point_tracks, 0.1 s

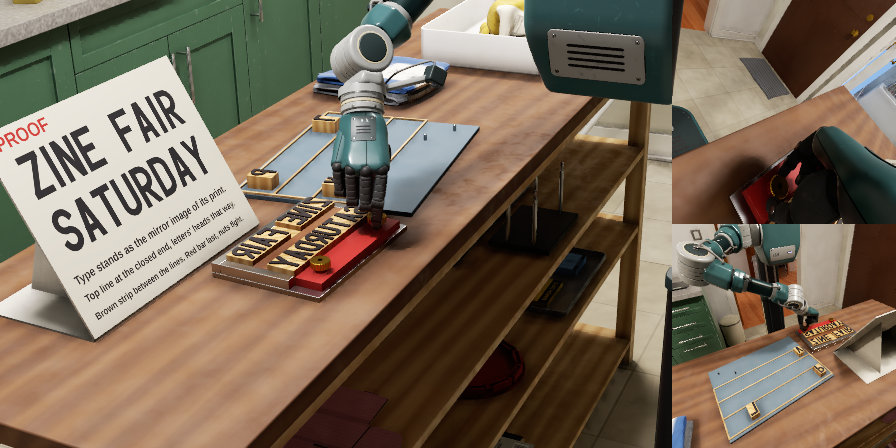R 55 -12 1533, 5 91 41, -5 41 -91, 13, tips 15 26 124, 16 66 124, 7 44 73, -10 40 65, -21 40 59. Base. Camera 664, -5 -91 -41
0: (372.2, 131.2, 1.484)
1: (375.1, 209.1, 1.548)
2: (374.8, 219.0, 1.518)
3: (0.015, 0.026, 0.124)
4: (0.016, 0.066, 0.124)
5: (0.007, 0.044, 0.073)
6: (-0.010, 0.040, 0.065)
7: (-0.021, 0.040, 0.059)
base: (0.000, 0.000, 0.000)

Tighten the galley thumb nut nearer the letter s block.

0: (372.2, 131.5, 1.484)
1: (375.0, 209.5, 1.548)
2: (375.1, 219.3, 1.518)
3: (0.015, 0.024, 0.125)
4: (0.015, 0.064, 0.125)
5: (0.007, 0.044, 0.074)
6: (-0.010, 0.040, 0.066)
7: (-0.021, 0.039, 0.059)
